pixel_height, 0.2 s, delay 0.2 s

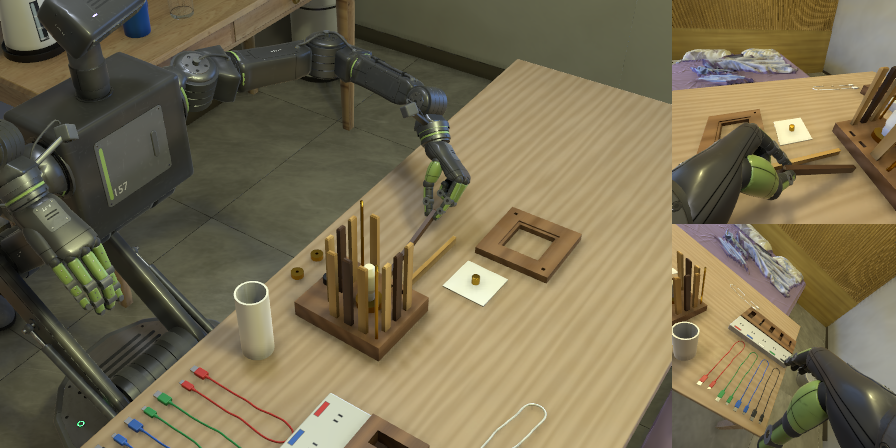R -377 821 880, 0 100 0, 80 0 -60, 96, tips 15 -12 123, 21 106 124, 4 106 125, -13 107 122, -28 104 102. L 161 1055 1304, -36 80 -49, -81 0 59, 0, tips 16 -38 124, 17 -55 126, 6 -45 63, -10 -43 56, -22 -42 51. Base. Camera 1128, -2 64 77, 100 3 0

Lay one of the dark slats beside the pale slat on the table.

R085279307 L436223034500500500501t503484494i503519492m500500500r500500500l501500500 B500500500
